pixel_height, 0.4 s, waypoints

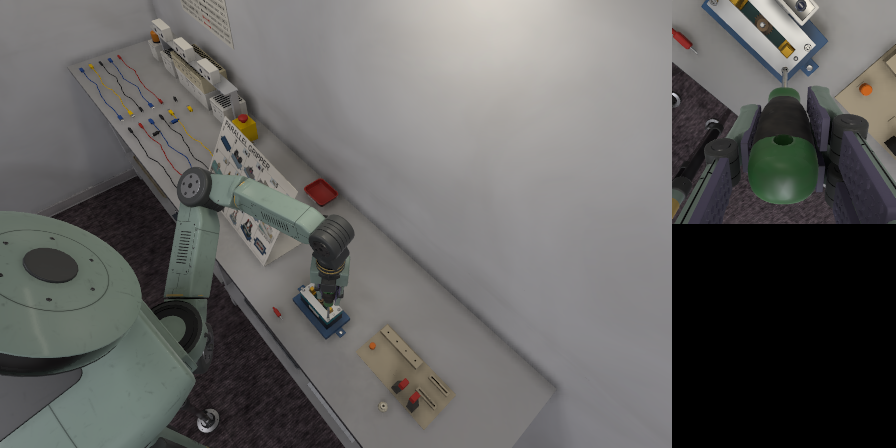R 9 866 424, -1 100 0, 100 1 -9, 30. Base. Camera 1094, 2 81 59, 100 -3 0

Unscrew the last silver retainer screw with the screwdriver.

R329293229501422499470 B500500500
